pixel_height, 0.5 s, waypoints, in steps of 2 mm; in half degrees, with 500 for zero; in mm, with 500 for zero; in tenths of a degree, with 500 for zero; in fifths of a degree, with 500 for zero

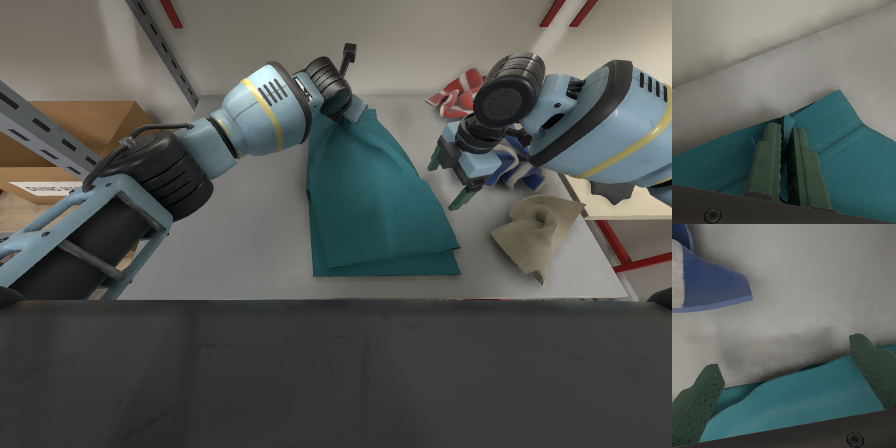R 237 398 301, 1 100 0, 22 -1 -98, 100. L 40 397 553, 29 69 67, 81 20 -55, 7. Base. Head 0 63. Camera 1190, 0 89 46, 100 0 0

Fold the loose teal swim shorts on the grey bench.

R443184395500500500499 L351108396497493489555 B500500500
